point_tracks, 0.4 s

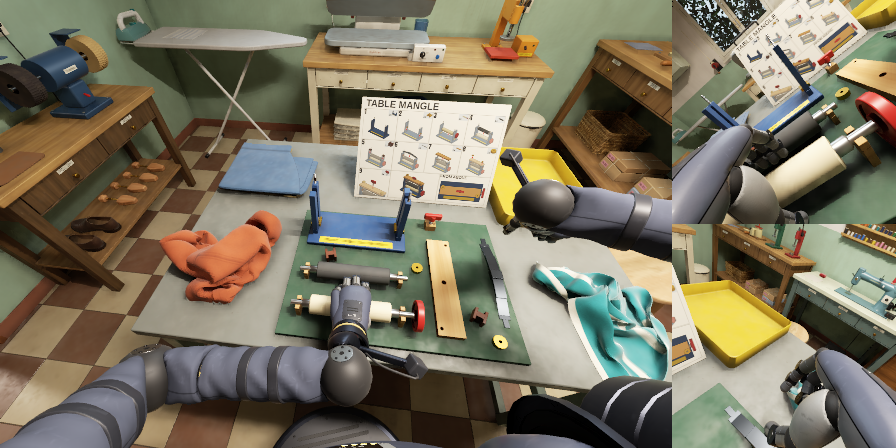R 405 9 590, 1 38 93, 97 -22 8, 23, tips 15 20 124, 15 74 125, 7 44 74, -10 40 66, -21 39 60. L 49 185 585, 5 38 93, -12 92 -37, 66, tips 15 -6 125, 21 -87 125, 4 -87 125, -12 -88 122, -27 -88 109. Base. Camera 613, 0 -66 -76
0: (560.6, 202.3, 0.479)
1: (509.8, 229.0, 0.588)
2: (527.9, 224.7, 0.591)
3: (0.015, 0.020, 0.124)
4: (0.015, 0.074, 0.125)
5: (0.007, 0.044, 0.074)
6: (-0.010, 0.040, 0.066)
7: (-0.021, 0.039, 0.060)
10: (359.6, 301.8, 0.474)
11: (355.7, 328.4, 0.569)
12: (359.1, 287.6, 0.601)
13: (0.015, -0.006, 0.125)
14: (0.021, -0.087, 0.125)
15: (0.004, -0.087, 0.125)
16: (-0.012, -0.088, 0.122)
17: (-0.027, -0.088, 0.109)
base: (0.000, 0.000, 0.000)

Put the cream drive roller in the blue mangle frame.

0: (560.6, 202.4, 0.479)
1: (509.7, 229.1, 0.588)
2: (527.9, 224.7, 0.591)
4: (0.014, 0.074, 0.126)
6: (-0.010, 0.041, 0.066)
10: (359.6, 301.6, 0.474)
11: (356.0, 325.9, 0.571)
12: (359.0, 289.7, 0.599)
13: (0.015, -0.011, 0.125)
14: (0.021, -0.083, 0.125)
15: (0.004, -0.083, 0.125)
16: (-0.012, -0.084, 0.122)
17: (-0.027, -0.086, 0.109)
